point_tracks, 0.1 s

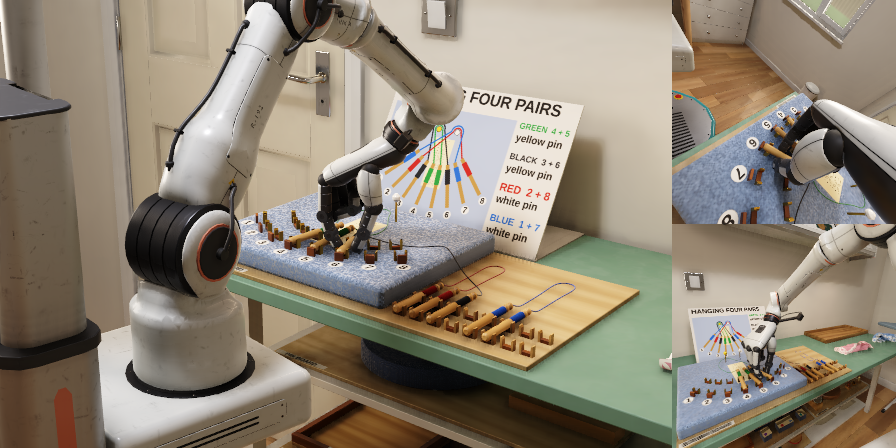R 22 30 1872, -2 97 26, -94 -11 33, 2, tips 22 52 176, 23 86 177, 10 64 89, -15 61 79, -31 60 72. Camera 713, 0 -94 -33
0: (349.4, 172.9, 1.841)
1: (353.5, 241.2, 1.868)
2: (341.7, 239.8, 1.876)
3: (0.022, 0.052, 0.176)
4: (0.023, 0.086, 0.177)
5: (0.010, 0.064, 0.089)
6: (-0.015, 0.061, 0.079)
7: (-0.031, 0.060, 0.072)

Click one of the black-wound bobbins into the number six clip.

0: (349.4, 174.1, 1.842)
1: (357.2, 242.8, 1.867)
2: (338.0, 240.4, 1.878)
3: (0.021, 0.040, 0.176)
4: (0.021, 0.093, 0.177)
5: (0.009, 0.062, 0.098)
6: (-0.014, 0.057, 0.085)
7: (-0.030, 0.057, 0.078)
